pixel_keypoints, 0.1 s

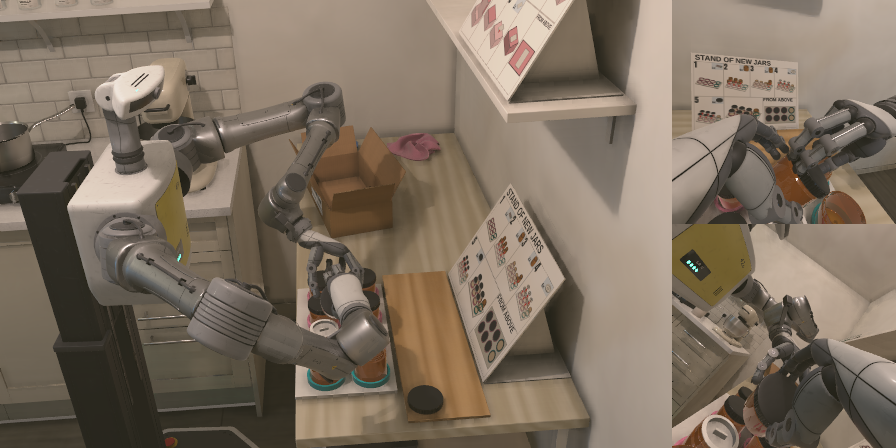R 4 163 1560, -5 25 97, -22 -95 23, 65, tips 12 11 134, 26 92 136, 7 92 136, -12 47 60. L -1 148 1601, 12 98 -17, -99 11 -8, 68, tips 12 -9 134, 26 -93 136, 7 -93 136, -11 -46 60. Base. Camera 1101, -5 -86 -50

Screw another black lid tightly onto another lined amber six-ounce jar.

R504596501505633502496587500t500539492i497480498m500482497r500500500 L490485511473567511518559511t499508500i500491500m500491499r500503506 B500500500
